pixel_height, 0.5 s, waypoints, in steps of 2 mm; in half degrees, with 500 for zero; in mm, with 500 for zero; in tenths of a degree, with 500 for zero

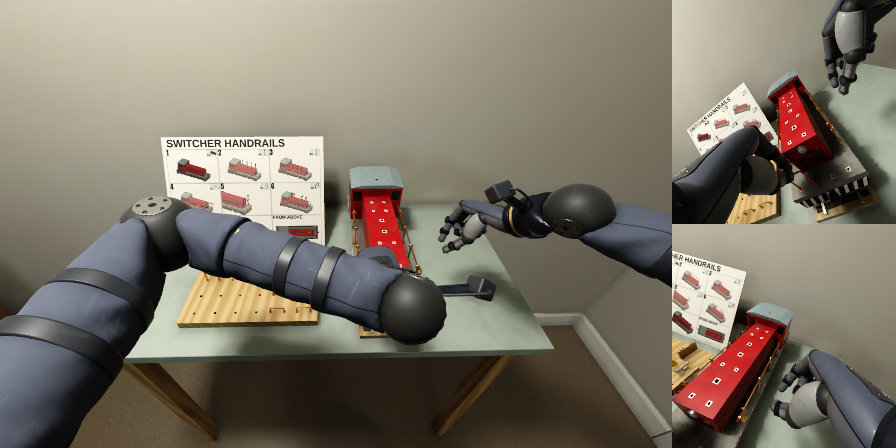R 220 397 405, -42 90 4, -2 -5 100, 4, tips 15 32 125, 16 60 125, 6 43 74, -10 40 66, -21 39 59. L 77 428 319, -1 97 24, 14 24 -96, 0, tips 15 -41 125, 17 -52 126, 7 -43 70, -10 -41 62, -22 -40 56. Base. Camera 1373, 0 65 76, 100 0 0

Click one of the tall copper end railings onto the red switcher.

R445241488t500500499i500500500m500500499r500500500l500500500 L377287471500500500501t501494498i501506498m500500498r500500499l501499499 B500500500
